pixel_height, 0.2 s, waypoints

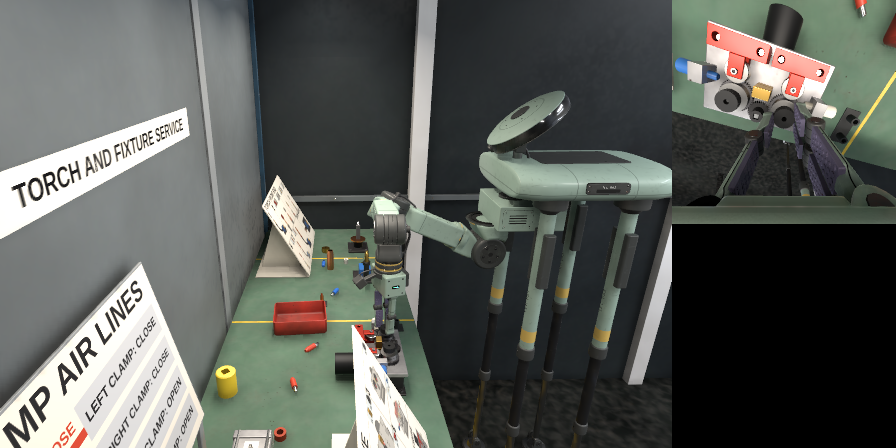R 117 609 927, 0 100 0, -31 0 95, 25. Base. Camera 730, 0 35 94, 100 1 0

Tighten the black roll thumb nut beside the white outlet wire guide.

R385322122500555501493 B500500500
